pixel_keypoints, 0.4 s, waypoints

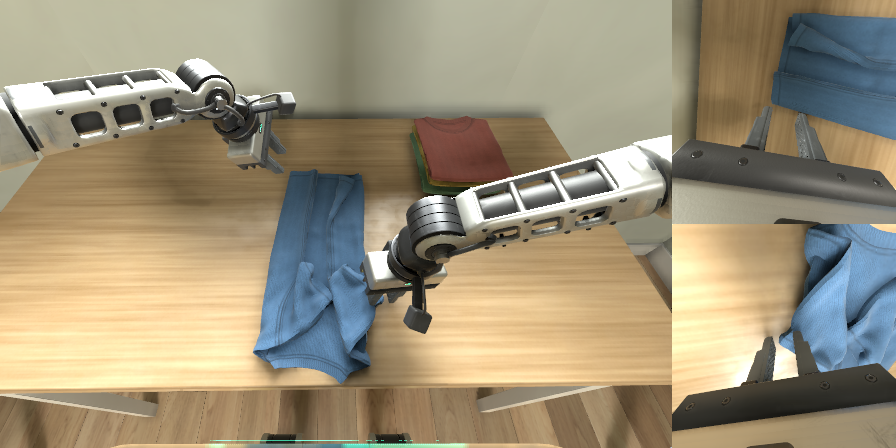R 80 124 530, -18 57 80, -97 4 -24, 25. L -114 -129 612, 30 26 92, -5 97 -26, 32. Base. Head 0 54. Camera 1324, 0 -58 -81

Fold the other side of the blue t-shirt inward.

R570560511556606509532610509 L407352500440420500443384500 B500500500 E500500
